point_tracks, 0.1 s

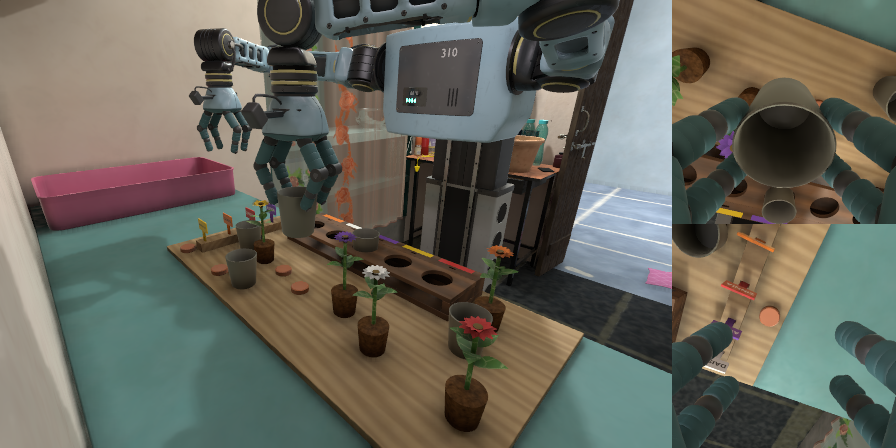R -270 -193 851, 0 93 36, -92 -14 36, 57, tips 19 -37 131, 19 37 131, -19 37 131, -19 -37 131. L -55 -42 494, -1 93 36, -87 -19 46, 38, tips 19 27 130, 19 -27 131, -19 -28 131, -19 28 131. Base. Camera 368, 0 -93 -36
0: (219.6, 92.6, 0.808)
1: (238.4, 145.6, 0.837)
2: (213.1, 143.7, 0.865)
3: (0.019, -0.037, 0.131)
4: (0.019, 0.037, 0.131)
5: (-0.019, 0.037, 0.131)
6: (-0.019, -0.037, 0.131)
10: (293.9, 105.4, 0.451)
11: (280.2, 191.0, 0.508)
12: (313.6, 197.0, 0.481)
13: (0.019, 0.027, 0.130)
14: (0.019, -0.027, 0.131)
15: (-0.019, -0.028, 0.131)
16: (-0.019, 0.028, 0.131)
base: (0.000, 0.000, 0.000)

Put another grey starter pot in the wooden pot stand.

0: (219.9, 92.4, 0.807)
1: (238.6, 145.4, 0.837)
2: (213.3, 143.5, 0.865)
4: (0.019, 0.037, 0.132)
5: (-0.019, 0.037, 0.132)
6: (-0.019, -0.037, 0.132)
10: (336.4, 80.2, 0.478)
11: (324.4, 164.4, 0.533)
12: (347.9, 168.0, 0.510)
13: (0.019, 0.021, 0.129)
14: (0.019, -0.016, 0.128)
15: (-0.019, -0.015, 0.128)
16: (-0.019, 0.016, 0.128)
